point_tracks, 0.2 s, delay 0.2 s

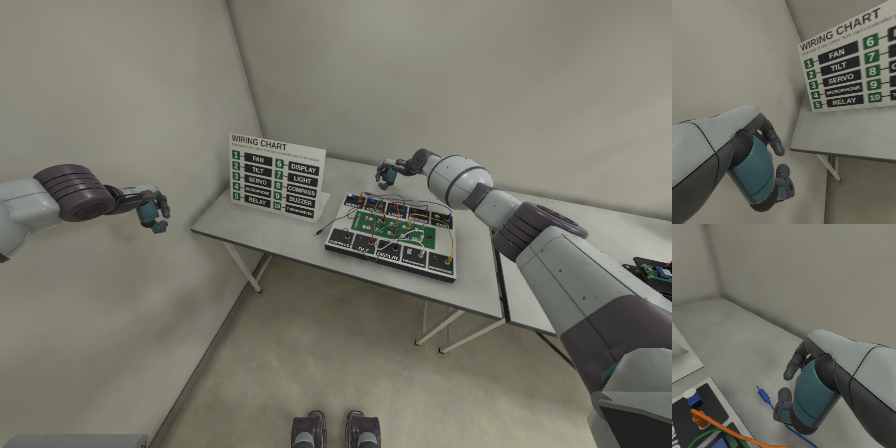R 195 -182 1025, -45 61 65, -14 -77 62, 5, tips 24 40 134, 26 77 135, 9 55 93. L -506 -6 665, 0 64 77, 34 73 -60, 6, tips 24 -39 133, 27 -77 135, 9 -54 93. Base. Head 0 51. Camera 740, 0 -63 -78
0: (393.9, 162.5, 0.947)
1: (378.3, 185.0, 1.018)
2: (376.9, 181.3, 1.033)
3: (0.024, 0.040, 0.134)
4: (0.026, 0.077, 0.135)
5: (0.009, 0.055, 0.093)
10: (137.0, 190.9, 0.572)
11: (164.1, 224.3, 0.657)
12: (165.1, 218.0, 0.673)
13: (0.024, -0.039, 0.133)
14: (0.027, -0.077, 0.135)
15: (0.009, -0.054, 0.093)
base: (0.000, 0.000, 0.000)
head: (0.000, 0.888)

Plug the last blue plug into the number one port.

0: (387.1, 169.5, 0.973)
1: (372.6, 191.7, 1.040)
2: (370.8, 186.7, 1.062)
3: (0.024, 0.034, 0.134)
4: (0.026, 0.083, 0.135)
10: (136.5, 190.8, 0.571)
11: (163.8, 224.2, 0.656)
12: (164.7, 217.9, 0.672)
13: (0.024, -0.038, 0.133)
14: (0.026, -0.078, 0.136)
head: (-0.001, 0.885)
